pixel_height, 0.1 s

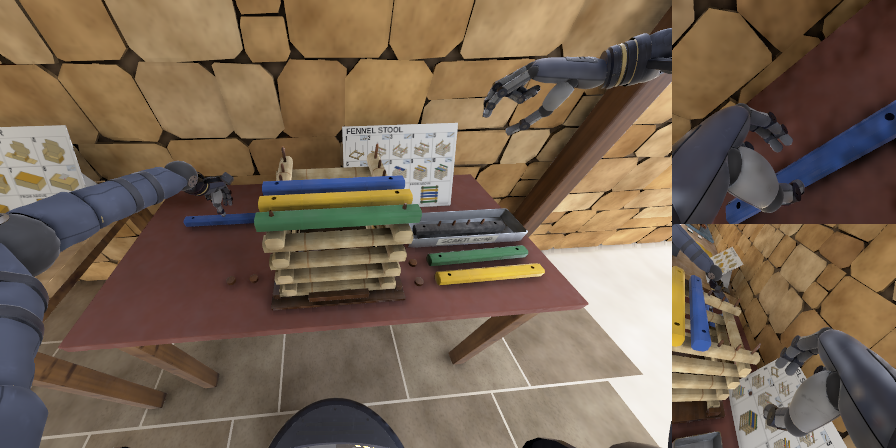R 330 168 463, -40 89 21, -79 -45 41, 43, tips 15 18 124, 24 76 125, 7 76 125, -10 40 66, -21 39 59. L -382 507 587, 0 100 0, 8 0 -100, 42, tips 15 -18 124, 24 -75 125, 6 -75 126, -10 -40 66, -21 -39 60. Base. Head -1 45. Camera 568, 0 71 71, 100 0 0

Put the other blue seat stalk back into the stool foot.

R501118400500500500501t500500500i500500500m500500500r500500500l500500500 L225207058500500500499t500500500m500500500r500500500l500500500 B500500500
